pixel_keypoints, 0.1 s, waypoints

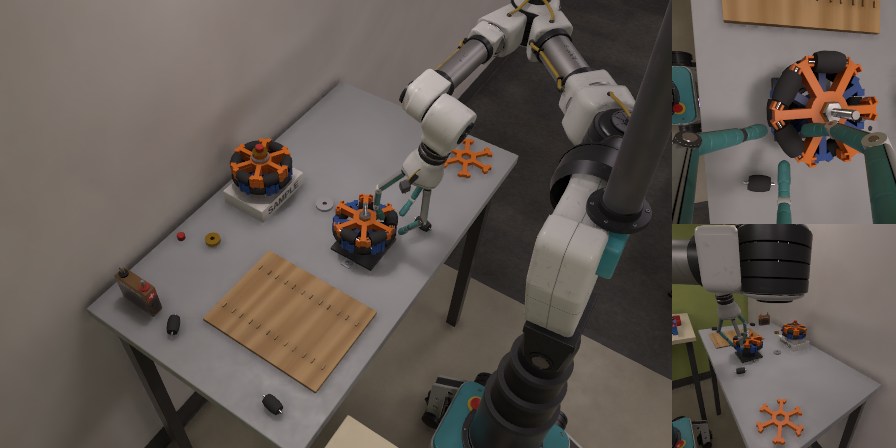R 130 -10 1376, -27 61 75, -39 -78 49, 46, tips 0 -29 200, 26 15 200, -26 15 199. Base. Camera 1931, 0 -65 -76

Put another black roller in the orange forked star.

R580435498567508497553469499t500497500i502501500m498501500
